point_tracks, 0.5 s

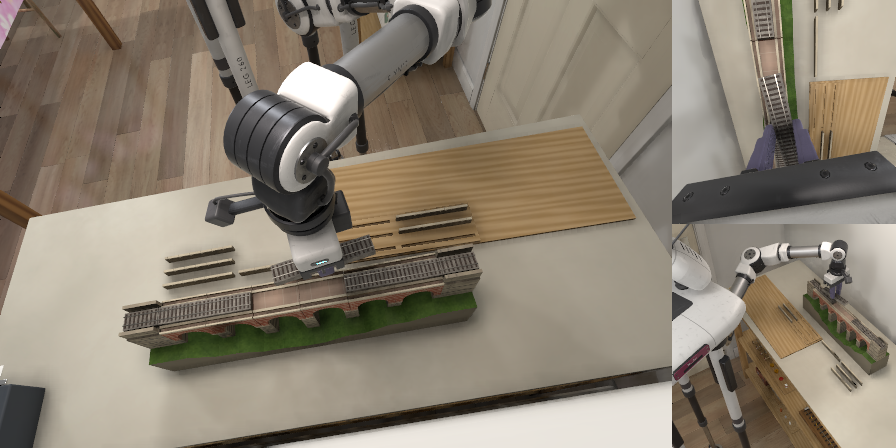R -19 42 488, 12 48 87, -28 -83 49, 25. Base. Camera 670, -12 -47 -87
0: (302.9, 208.5, 0.383)
1: (325.3, 270.6, 0.477)
2: (316.5, 240.6, 0.499)
base: (0.000, 0.000, 0.000)

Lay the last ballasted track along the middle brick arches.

0: (267.6, 244.8, 0.409)
1: (292.5, 296.6, 0.503)
2: (290.0, 268.8, 0.523)
